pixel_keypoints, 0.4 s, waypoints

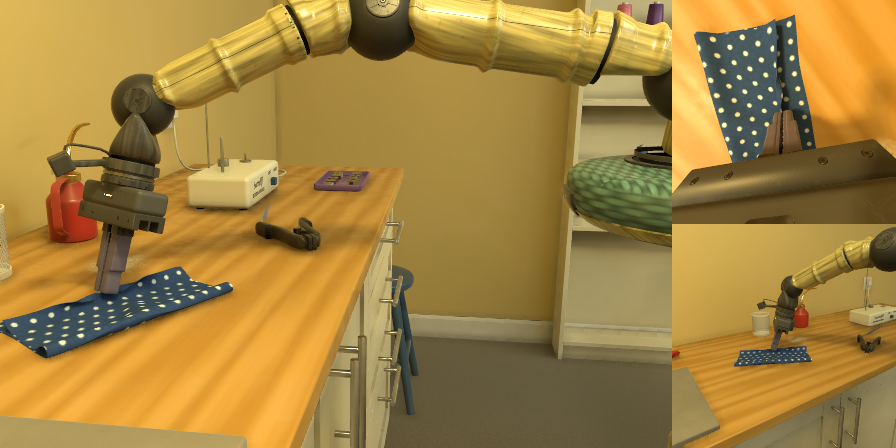R -281 73 843, -20 98 0, -79 -16 59, 2. Camera 293, 0 -97 -23

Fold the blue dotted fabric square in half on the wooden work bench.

R280445519264587521255582518
